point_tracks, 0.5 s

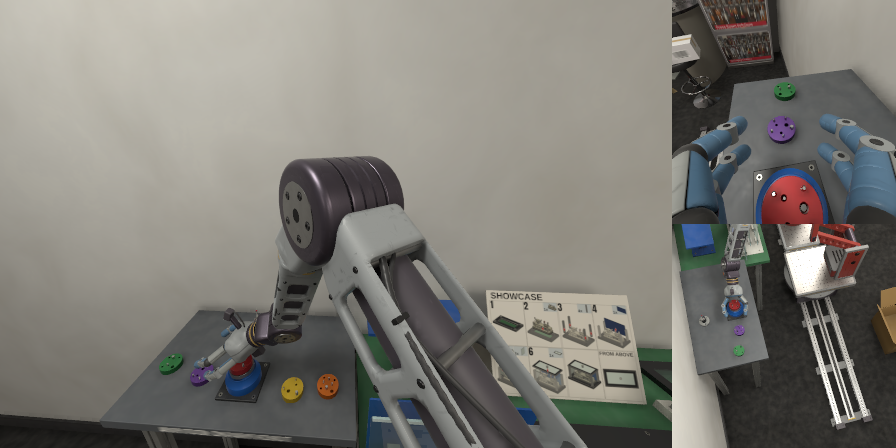R -317 344 601, -80 48 35, 21 -32 92, 79, tips 18 -48 147, 18 47 147, -18 48 147, -18 -48 147. Camera 1511, 0 -94 -34
0: (246.8, 337.5, 0.559)
1: (203.2, 368.2, 0.556)
2: (229.0, 336.5, 0.647)
3: (0.018, -0.048, 0.147)
4: (0.018, 0.047, 0.147)
5: (-0.018, 0.048, 0.147)
6: (-0.018, -0.048, 0.147)

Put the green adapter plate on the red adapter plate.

0: (219.6, 348.0, 0.536)
1: (182.0, 364.7, 0.567)
2: (219.1, 337.6, 0.648)
